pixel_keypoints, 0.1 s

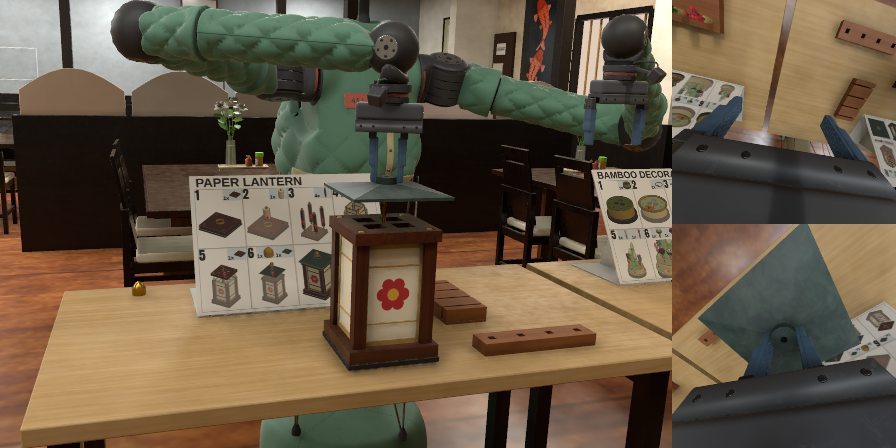R 87 -84 1135, -3 98 21, -100 -5 9, 33. L 583 -179 1402, -3 98 21, -95 4 -30, 110. Base. Camera 473, 3 -98 -21

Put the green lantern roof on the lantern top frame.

R550319501554426502542425499 B500500500
